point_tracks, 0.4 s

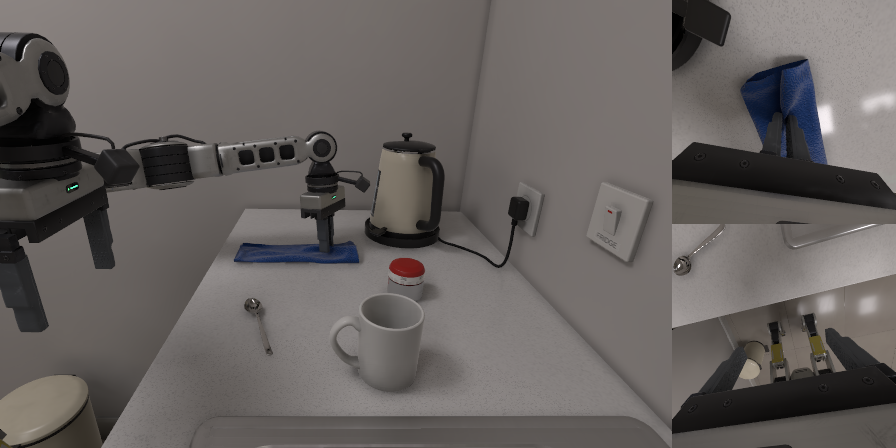R -278 64 404, -2 93 37, 2 37 -93, 110. L -20 46 821, 5 96 28, -45 27 -85, 8. Camera 1275, 2 -93 -37
0: (41.9, 172.3, 0.359)
1: (104.8, 255.8, 0.464)
2: (26.7, 320.8, 0.343)
10: (322.1, 189.3, 0.787)
11: (322.4, 246.4, 0.809)
12: (328.6, 242.1, 0.833)

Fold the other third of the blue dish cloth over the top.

10: (321.1, 186.2, 0.786)
11: (323.3, 242.7, 0.812)
12: (327.7, 239.7, 0.829)
